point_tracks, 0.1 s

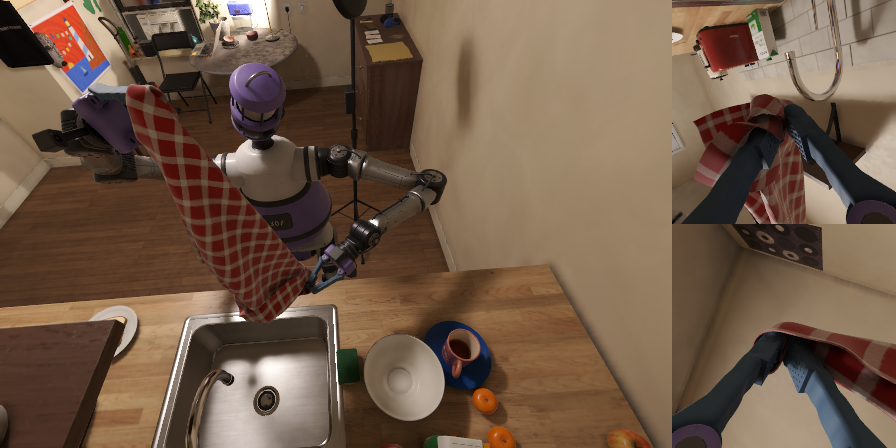R -247 -156 393, 82 -2 -57, 44 67 60, 1. L -63 169 815, -70 67 -25, 69 54 -49, 2. Camera 1004, -6 -63 -78
0: (108.3, 122.5, 0.461)
1: (138.0, 95.0, 0.386)
2: (151.3, 110.0, 0.399)
10: (342.6, 254.8, 0.846)
11: (314.3, 288.3, 0.810)
12: (309.0, 283.0, 0.821)

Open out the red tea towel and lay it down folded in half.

0: (108.3, 122.3, 0.461)
1: (138.3, 95.2, 0.387)
2: (150.8, 109.2, 0.399)
10: (341.7, 260.7, 0.868)
11: (313.1, 292.8, 0.837)
12: (308.7, 287.9, 0.847)
